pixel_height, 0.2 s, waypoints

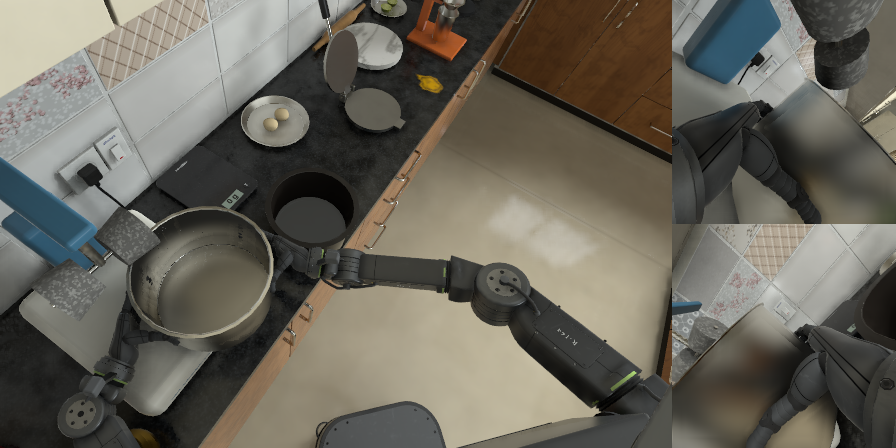R -87 732 305, -86 -3 -50, -50 4 86, 81, tips 16 -32 88, 17 110 90, 3 110 91, -11 111 87, -26 105 71. L -231 733 211, 82 -2 57, 57 -4 -82, 81, tips 15 31 89, 17 -110 90, 3 -111 90, -11 -111 87, -26 -105 70. Camera 906, 10 87 48, 99 -11 0

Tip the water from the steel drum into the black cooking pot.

R242267175500499501500t495519511i500497502m500479509r500500500l500500499 L174303173501506500500t497491507i500515508m502526510r500501501l500500500
